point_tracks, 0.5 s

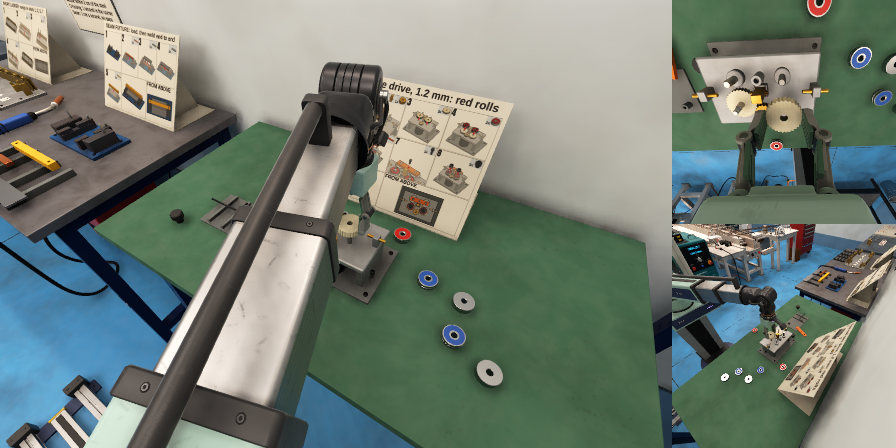R 25 -8 555, 2 69 72, 85 36 -38, 45. Base. Camera 546, -2 -69 -72
0: (349.5, 163.4, 0.468)
1: (333.4, 212.4, 0.567)
2: (364.7, 225.3, 0.542)
base: (0.000, 0.000, 0.000)

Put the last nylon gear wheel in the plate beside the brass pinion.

0: (349.2, 178.6, 0.490)
1: (336.0, 224.2, 0.587)
2: (361.6, 235.2, 0.566)
